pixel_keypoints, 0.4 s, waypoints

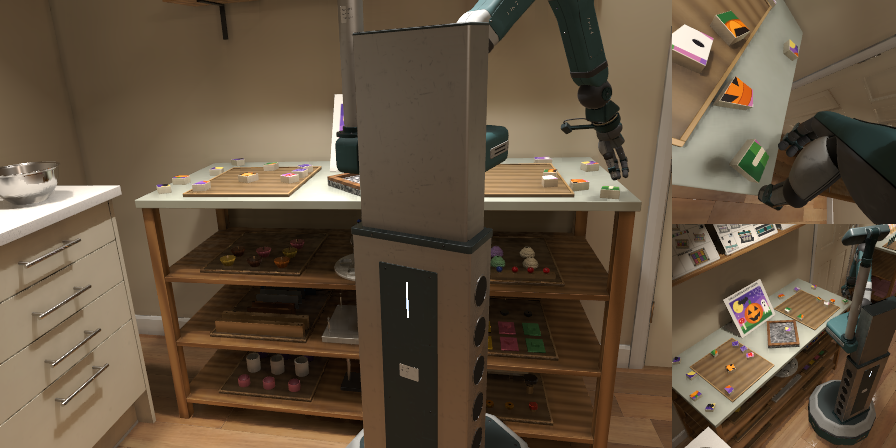R 740 -131 1367, 22 98 -1, 63 -13 76, 55, tips 15 12 124, 21 81 126, 4 82 126. Base. Camera 402, -6 -95 -31

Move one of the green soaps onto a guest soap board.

R761375512768442510774439515t500501500i500501500m500500500 B500500500
